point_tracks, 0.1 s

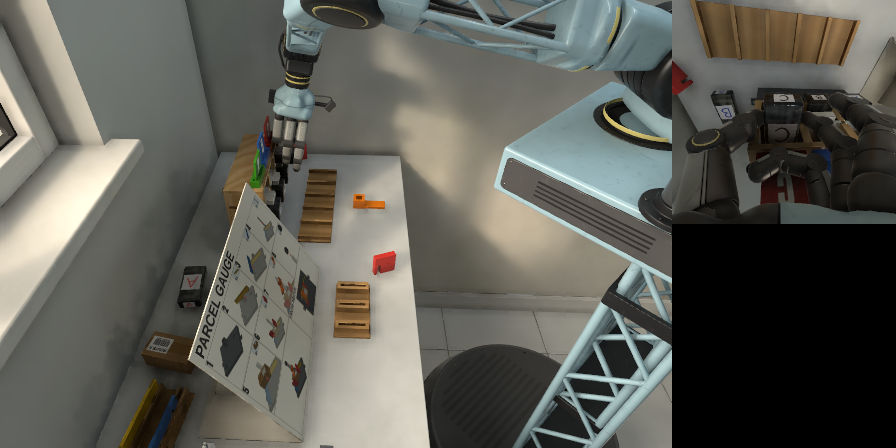R -127 -198 1212, -18 80 57, -2 57 -82, 49, tips 0 -39 176, 30 67 179, 0 33 181, -30 -25 119. Base. Camera 840, 0 -74 -67
0: (293.0, 105.5, 1.143)
1: (288.6, 142.8, 1.240)
2: (285.9, 154.2, 1.183)
3: (0.000, -0.039, 0.176)
4: (0.030, 0.067, 0.179)
5: (0.000, 0.033, 0.181)
6: (-0.030, -0.025, 0.119)
base: (0.000, 0.000, 0.000)

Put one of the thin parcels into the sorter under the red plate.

0: (293.1, 105.4, 1.143)
1: (288.3, 143.9, 1.234)
2: (286.2, 152.9, 1.189)
3: (0.000, -0.038, 0.175)
5: (0.000, 0.029, 0.179)
base: (0.000, 0.000, 0.001)
